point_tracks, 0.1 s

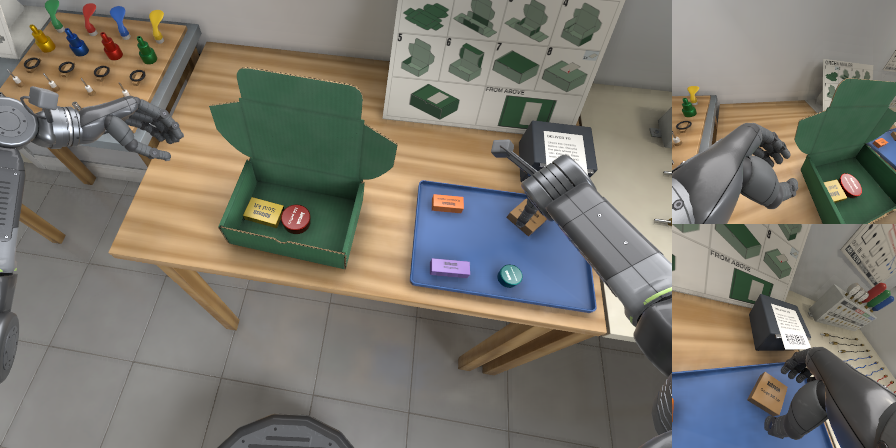R 376 -28 764, 1 46 89, 77 -57 29, 65, tips 15 7 124, 21 86 125, 4 87 126, -12 87 122, -27 89 109. L -292 -140 708, 71 47 53, -24 86 -45, 30, tips 15 -24 124, 21 -69 125, 4 -69 125, -12 -70 122, -27 -71 109. Base. Camera 1528, -1 -46 -89
0: (566.5, 171.4, 0.657)
1: (520.5, 221.0, 0.751)
2: (548.9, 195.9, 0.776)
3: (0.015, 0.007, 0.124)
4: (0.021, 0.086, 0.125)
5: (0.004, 0.087, 0.126)
6: (-0.012, 0.087, 0.122)
7: (-0.027, 0.089, 0.109)
10: (97.9, 99.7, 0.645)
11: (161.8, 154.2, 0.697)
12: (173.7, 132.1, 0.719)
13: (0.015, -0.024, 0.124)
14: (0.021, -0.069, 0.125)
15: (0.004, -0.069, 0.125)
16: (-0.012, -0.070, 0.122)
17: (-0.027, -0.071, 0.109)
base: (0.000, 0.000, 0.000)

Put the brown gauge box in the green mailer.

0: (560.0, 179.4, 0.682)
1: (516.2, 226.2, 0.777)
2: (544.3, 201.6, 0.801)
3: (0.015, 0.007, 0.125)
4: (0.021, 0.087, 0.125)
5: (0.004, 0.088, 0.126)
6: (-0.012, 0.088, 0.122)
7: (-0.028, 0.089, 0.109)
10: (97.8, 100.0, 0.645)
11: (161.7, 154.3, 0.697)
12: (173.7, 132.3, 0.720)
14: (0.021, -0.070, 0.125)
15: (0.005, -0.069, 0.125)
17: (-0.027, -0.072, 0.109)
